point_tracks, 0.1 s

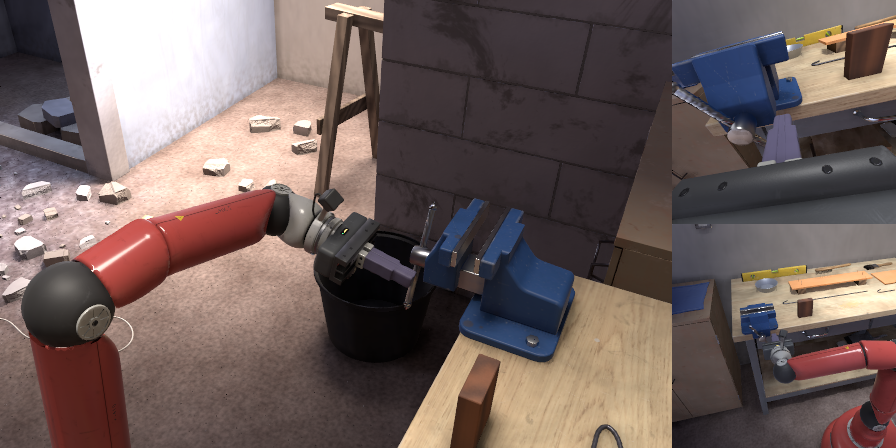R 100 76 951, 86 44 -27, -47 49 -73, 0. Camera 1518, 1 -83 -56
0: (332.8, 238.7, 0.983)
1: (407.3, 271.8, 0.958)
2: (401.7, 279.5, 0.943)

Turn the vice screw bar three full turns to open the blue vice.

0: (333.9, 242.8, 0.991)
1: (407.7, 275.7, 0.967)
2: (402.2, 283.4, 0.952)
